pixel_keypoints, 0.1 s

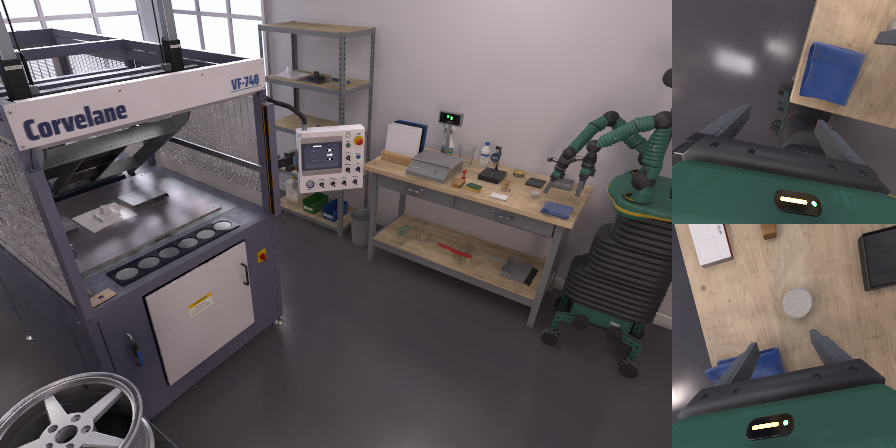R 1353 -225 2764, -21 77 61, 58 -40 70, 87. L 1376 -188 2438, -1 86 50, 58 -41 71, 110. Base. Camera 1276, 0 -87 -50

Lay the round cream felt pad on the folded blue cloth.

R714421512704450509708440513 L747420500743443500739455500 B500500500
